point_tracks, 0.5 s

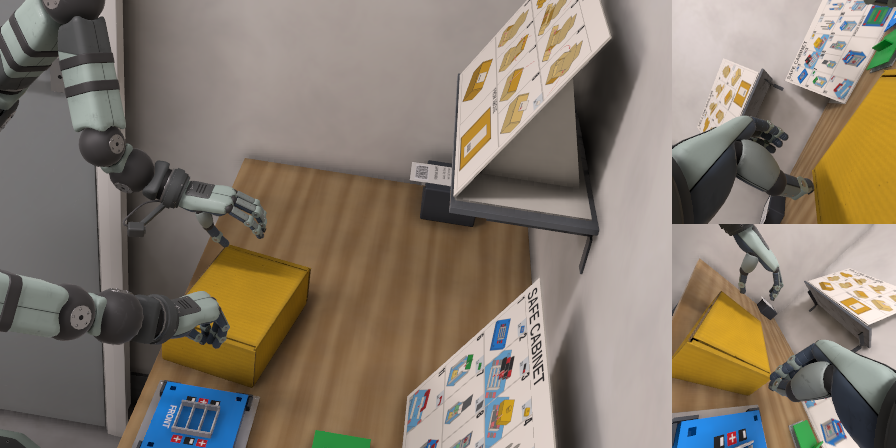R -189 160 1379, 15 62 77, 73 -60 33, 0, tips 13 35 105, 18 43 105, 3 41 105, -11 42 103. L -153 19 1543, 51 67 54, -84 25 49, 59, tips 13 -3 105, 18 -75 105, 3 -75 105, -11 -74 102. Base. Camera 1812, 10 -83 -54
0: (180.8, 287.2, 1.287)
1: (198.3, 338.8, 1.376)
2: (209.1, 329.9, 1.383)
3: (0.013, 0.035, 0.105)
4: (0.018, 0.043, 0.105)
5: (0.003, 0.041, 0.105)
6: (-0.011, 0.042, 0.103)
10: (196.4, 183.2, 1.479)
11: (221.1, 240.8, 1.562)
12: (259.8, 229.1, 1.524)
13: (0.013, -0.003, 0.105)
14: (0.018, -0.075, 0.105)
15: (0.003, -0.075, 0.105)
16: (-0.011, -0.074, 0.102)
base: (0.000, 0.000, 0.000)

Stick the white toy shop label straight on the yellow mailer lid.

0: (180.9, 287.2, 1.287)
1: (198.4, 338.8, 1.376)
2: (209.2, 329.9, 1.383)
3: (0.014, 0.051, 0.096)
4: (0.017, 0.032, 0.100)
5: (0.004, 0.036, 0.102)
6: (-0.011, 0.043, 0.103)
10: (196.6, 183.2, 1.479)
11: (216.0, 242.4, 1.568)
12: (265.4, 227.5, 1.519)
13: (0.013, 0.011, 0.104)
14: (0.020, -0.089, 0.105)
15: (0.005, -0.090, 0.106)
16: (-0.009, -0.033, 0.058)
